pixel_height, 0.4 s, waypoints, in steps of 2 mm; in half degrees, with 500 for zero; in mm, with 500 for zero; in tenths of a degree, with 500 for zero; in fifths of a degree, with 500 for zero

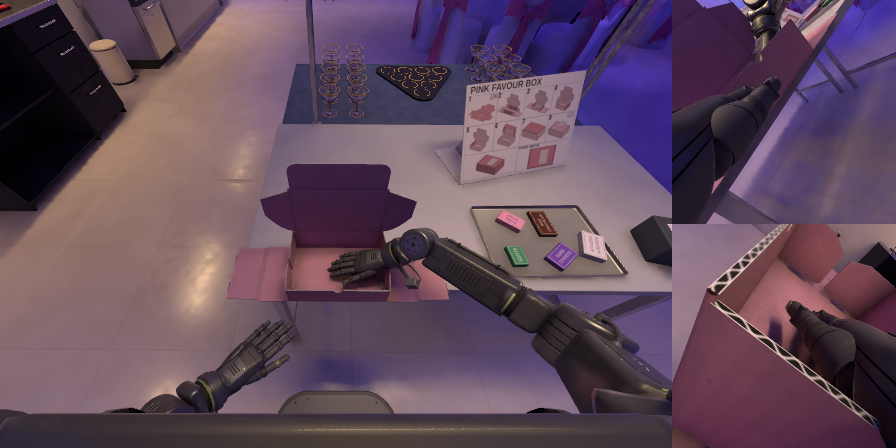R 69 650 303, -10 99 -7, -99 -9 13, 25, tips 47 87 63, 22 120 81, 4 128 86, -15 121 82, -33 103 72. L -144 628 105, 24 93 26, -63 36 -69, 25, tips 47 -87 62, 23 -120 81, 3 -129 86, -15 -121 82, -34 -104 71. Base. Head 0 53. Camera 1415, 0 80 60, 100 0 0

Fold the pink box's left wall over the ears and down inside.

R362282377496499496485t501500500i500501500m499475519r500498502 L221360375505483496499t500500500r500500500l501500500 B500500500
